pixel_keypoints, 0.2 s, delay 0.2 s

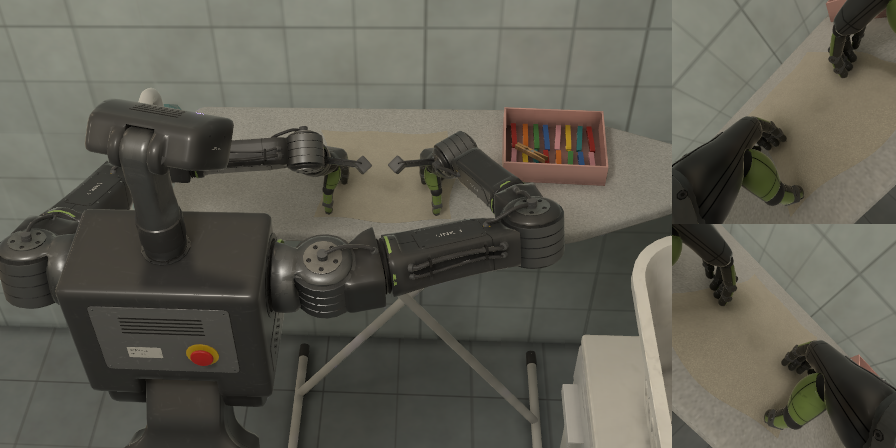R 187 -60 1957, 3 69 72, -14 -72 69, 70, tips 15 4 124, 21 89 125, 4 89 125, -13 90 122, -28 92 108. L -1 -62 1975, 5 70 72, -29 70 -66, 70, tips 15 -4 124, 21 -89 126, 4 -89 125, -12 -90 121, -27 -89 109. Camera 2268, -5 -69 -72

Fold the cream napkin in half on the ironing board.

R595391503599484502588432504t500500500i500500500m500501500r500500500l500500500 L494390503492479504504436502t500500500i500500500m500500500r500500500
